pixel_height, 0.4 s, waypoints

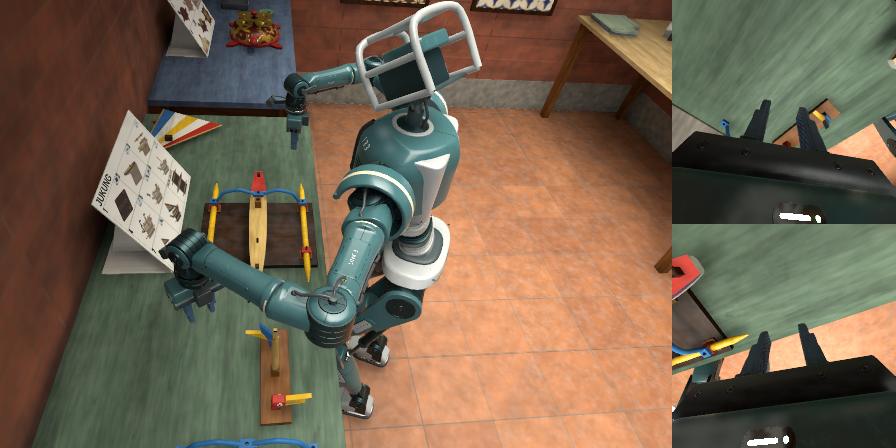R -54 923 1314, 1 100 0, 4 -1 100, 40. L -217 882 589, 0 100 1, 79 -1 61, 37. Base. Camera 1062, 7 70 71, 100 -9 0

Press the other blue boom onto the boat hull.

R294141139 L203358164500450500500
